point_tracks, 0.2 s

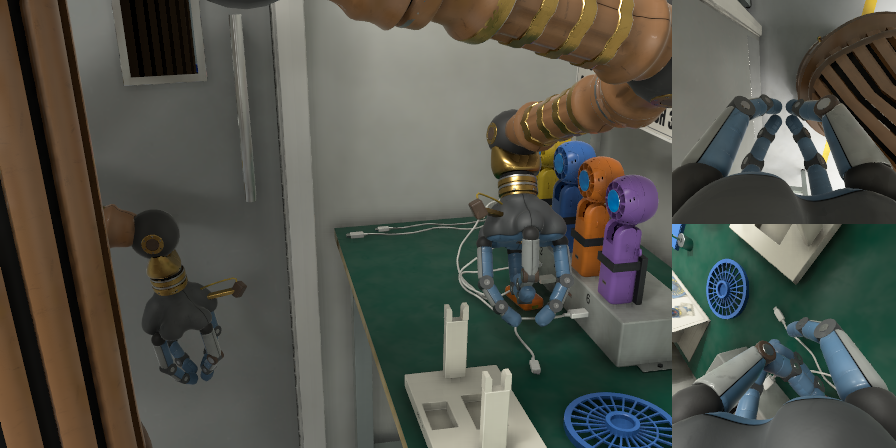R 284 134 1038, 2 97 -24, 4 24 97, 0, tips 0 34 114, 20 0 179, -1 -8 140, -20 0 179. L -249 263 1269, 16 87 46, 82 14 -56, 16, tips 0 18 179, 18 0 178, 0 -18 179, -17 0 178. Base. Camera 1386, -4 -92 -38
0: (520.6, 234.4, 1.067)
1: (528.5, 312.6, 1.028)
2: (525.5, 314.1, 1.048)
3: (0.000, 0.034, 0.114)
4: (0.020, 0.000, 0.179)
5: (-0.001, -0.008, 0.140)
6: (-0.020, 0.000, 0.179)
10: (179.7, 314.1, 1.214)
11: (204.3, 370.7, 1.259)
12: (190.4, 365.7, 1.279)
13: (0.000, 0.018, 0.179)
14: (0.018, 0.000, 0.178)
15: (0.000, -0.018, 0.179)
16: (-0.017, 0.000, 0.178)
base: (0.000, 0.000, 0.000)

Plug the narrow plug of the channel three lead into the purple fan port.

0: (527.1, 246.3, 1.064)
1: (532.2, 325.2, 1.026)
2: (529.7, 326.5, 1.045)
3: (0.000, 0.034, 0.119)
5: (-0.001, -0.015, 0.130)
6: (-0.020, -0.001, 0.179)
13: (0.000, 0.017, 0.178)
14: (0.018, 0.000, 0.179)
16: (-0.018, 0.000, 0.178)
